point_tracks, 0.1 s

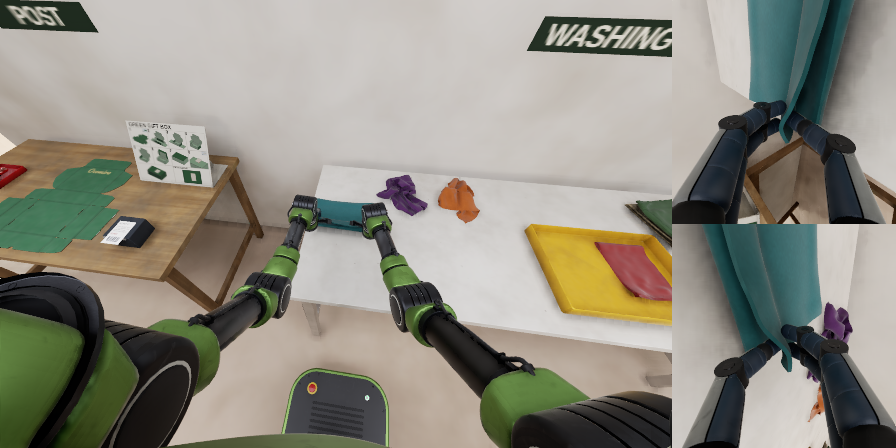R 155 -3 1025, 16 -17 97, 14 -97 -19, 0, tips 0 -8 146, 12 5 148, -12 8 148. L -88 -33 1048, 13 -17 98, -11 98 18, 0, tips 0 10 146, 12 -6 148, -12 -8 148. Base. Head 8 52. Camera 861, 0 -61 -79
0: (369.7, 227.3, 0.908)
1: (369.6, 224.4, 1.027)
2: (370.3, 220.1, 1.023)
3: (0.000, -0.008, 0.146)
4: (0.012, 0.005, 0.148)
5: (-0.012, 0.008, 0.148)
10: (309.4, 219.9, 0.931)
11: (315.4, 217.9, 1.050)
12: (315.8, 213.6, 1.046)
13: (0.000, 0.010, 0.146)
14: (0.012, -0.006, 0.148)
15: (-0.012, -0.008, 0.148)
base: (0.000, 0.000, 0.000)
head: (0.140, 0.907)

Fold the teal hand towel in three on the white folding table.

0: (369.6, 228.3, 0.910)
1: (369.4, 225.6, 1.029)
2: (370.2, 221.3, 1.026)
3: (0.000, 0.008, 0.138)
4: (0.012, -0.009, 0.142)
5: (-0.012, -0.005, 0.141)
10: (309.4, 221.3, 0.932)
11: (315.4, 219.1, 1.051)
12: (315.8, 214.8, 1.047)
13: (0.000, -0.007, 0.138)
14: (0.012, 0.008, 0.141)
15: (-0.012, 0.007, 0.141)
